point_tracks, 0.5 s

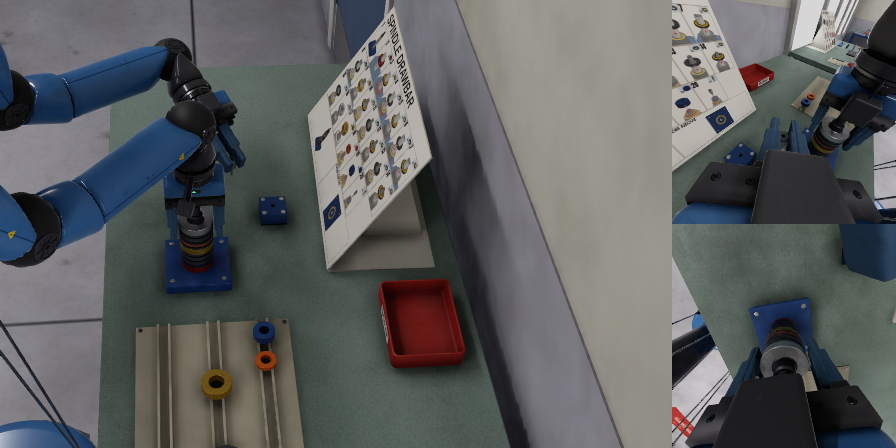R -232 6 1672, -6 70 72, 99 -6 15, 63. L -175 -108 1708, 52 81 -27, -82 37 -44, 14. Base. Camera 2175, 6 -70 -71
0: (192.5, 174.1, 1.586)
1: (169.9, 228.3, 1.666)
2: (220.4, 225.3, 1.678)
10: (197.9, 104.5, 1.741)
11: (223.0, 163.1, 1.701)
12: (240.5, 156.1, 1.716)
base: (0.000, 0.000, 0.000)

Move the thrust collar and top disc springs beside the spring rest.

0: (193.0, 174.6, 1.586)
1: (175.7, 228.4, 1.667)
2: (215.6, 226.0, 1.677)
10: (197.9, 104.4, 1.741)
11: (226.6, 161.6, 1.704)
12: (236.9, 157.5, 1.713)
